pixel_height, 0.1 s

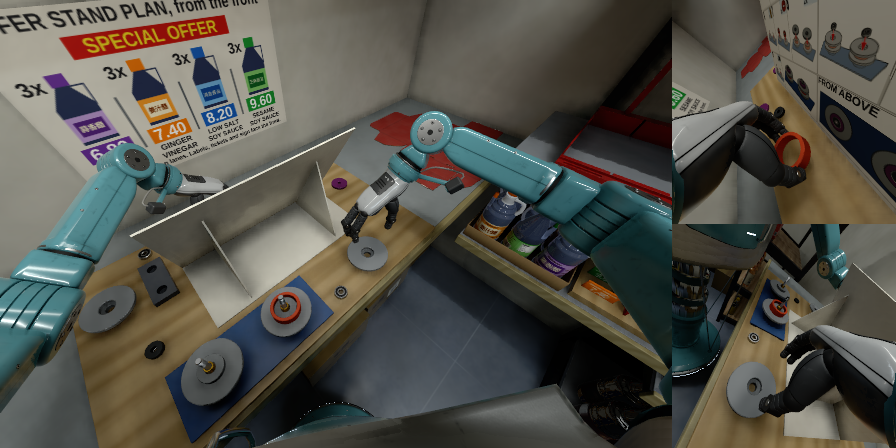R 78 413 342, 0 100 0, -92 0 -39, 68, tips 15 5 124, 21 88 125, 4 88 125. L -306 467 443, 0 100 0, -74 0 -68, 51, tips 15 -12 124, 21 -79 125, 4 -78 125. Base. Camera 526, 0 75 66, 100 0 0

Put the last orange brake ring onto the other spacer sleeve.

R370229113500500500501t500500500i500500500m500500500 L217215061500500500485t500490499i500507499m500504499
